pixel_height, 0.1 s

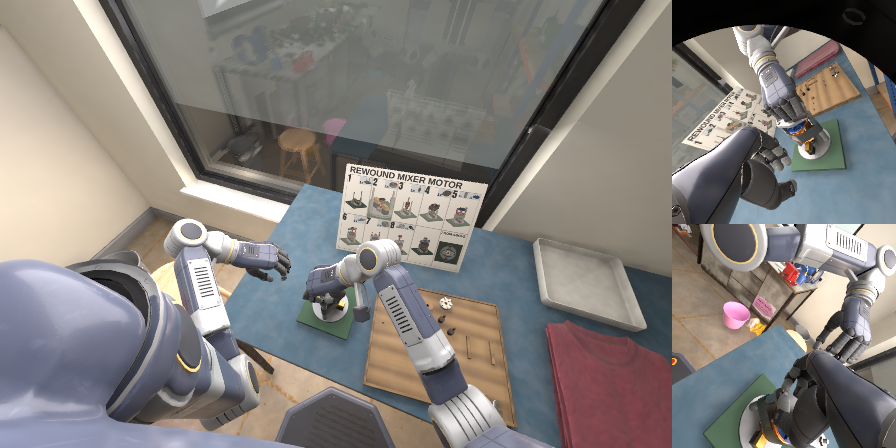R -31 631 261, 0 100 0, -100 0 9, 0, tips 18 37 105, 19 57 108, 6 44 71, -10 40 65, -21 40 58. L -159 610 319, 20 98 3, -97 21 -13, 19, tips 15 -30 125, 21 -64 125, 4 -65 126, -12 -65 122, -28 -67 109. Base. Camera 764, 0 77 63, 100 0 0

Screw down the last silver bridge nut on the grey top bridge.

R323300133500500500501t501498500i499502500m500500500r500500500l500500500 L275276154500500500500t500500500i500500500m500500501r500500500l500500500 B500500500
